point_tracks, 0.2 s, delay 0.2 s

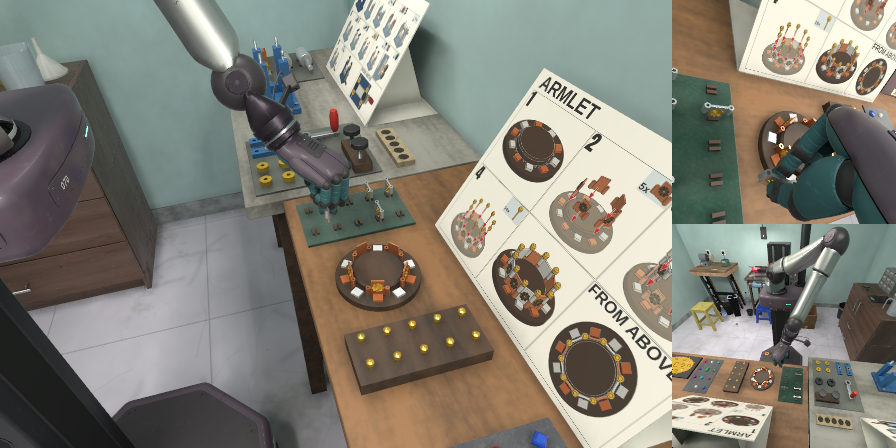R -9 -27 729, 7 78 63, 94 17 -31, 0, tips 14 36 125, 17 50 125, 6 44 67, -10 40 59, -21 40 54. Base. Camera 525, -7 -76 -64
0: (322.8, 140.8, 0.653)
1: (323.6, 205.4, 0.732)
2: (335.0, 207.3, 0.725)
3: (0.014, 0.036, 0.125)
4: (0.017, 0.050, 0.125)
5: (0.006, 0.044, 0.067)
6: (-0.010, 0.040, 0.059)
7: (-0.021, 0.040, 0.054)
base: (0.000, 0.000, 0.000)

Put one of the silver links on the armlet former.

0: (355.8, 142.8, 0.638)
1: (357.9, 207.2, 0.719)
2: (362.0, 214.1, 0.703)
3: (0.017, 0.051, 0.120)
4: (0.018, 0.044, 0.122)
5: (0.006, 0.044, 0.064)
6: (-0.011, 0.042, 0.056)
7: (-0.021, 0.041, 0.051)
